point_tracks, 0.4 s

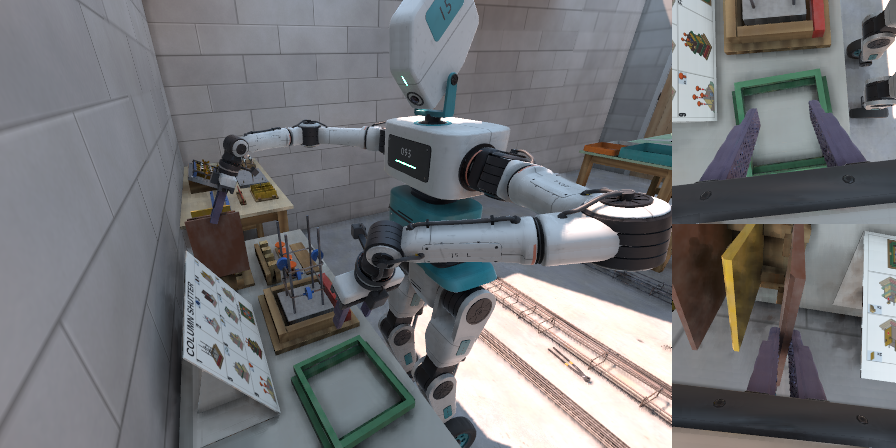R -415 -18 1046, -37 90 25, 40 39 -83, 12. L 36 202 677, -17 66 74, 88 -23 41, 60. Base. Camera 1439, -3 -90 -44
0: (222.9, 185.1, 1.016)
1: (212.9, 216.1, 1.059)
2: (213.6, 219.6, 1.033)
10: (364.0, 287.3, 0.588)
11: (366.4, 308.2, 0.693)
12: (335.0, 321.2, 0.660)
base: (0.000, 0.000, 0.000)

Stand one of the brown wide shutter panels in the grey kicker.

0: (246.7, 169.1, 1.028)
1: (235.8, 200.9, 1.065)
2: (236.6, 202.8, 1.048)
10: (364.2, 287.0, 0.589)
11: (366.4, 308.1, 0.693)
12: (335.3, 320.9, 0.661)
